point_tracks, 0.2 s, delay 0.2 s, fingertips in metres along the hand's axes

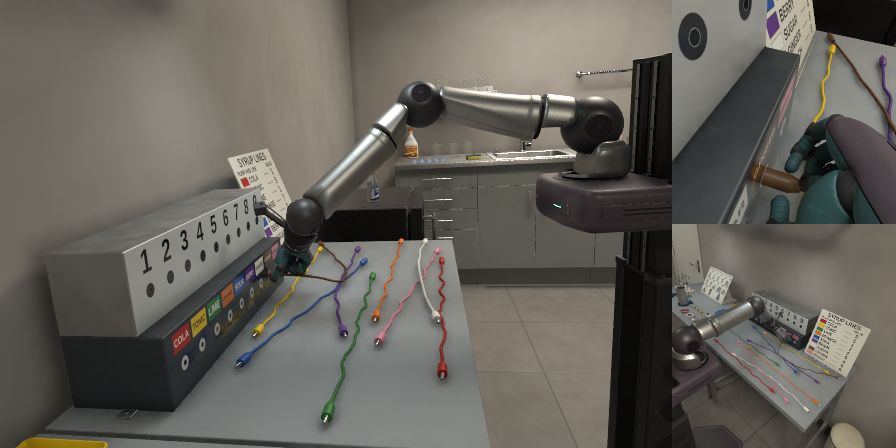R -142 132 1195, -42 86 29, 20 -22 95, 12, tips 17 28 107, 17 66 108, 6 44 73, -10 41 62, -21 39 58. Base. Camera 416, -7 -97 -21
0: (295.8, 235.3, 1.160)
1: (273.6, 280.1, 1.179)
2: (277.8, 275.8, 1.210)
3 thumb: (0.017, 0.028, 0.107)
4 index: (0.017, 0.066, 0.108)
5 middle: (0.006, 0.044, 0.073)
6 ring: (-0.010, 0.041, 0.062)
7 little: (-0.021, 0.039, 0.058)
base: (0.000, 0.000, 0.000)

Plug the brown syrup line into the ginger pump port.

0: (296.7, 232.8, 1.159)
1: (274.3, 277.9, 1.177)
2: (278.9, 273.2, 1.210)
3 thumb: (0.017, 0.026, 0.106)
4 index: (0.017, 0.068, 0.107)
5 middle: (0.006, 0.044, 0.074)
6 ring: (-0.010, 0.040, 0.068)
7 little: (-0.021, 0.039, 0.060)
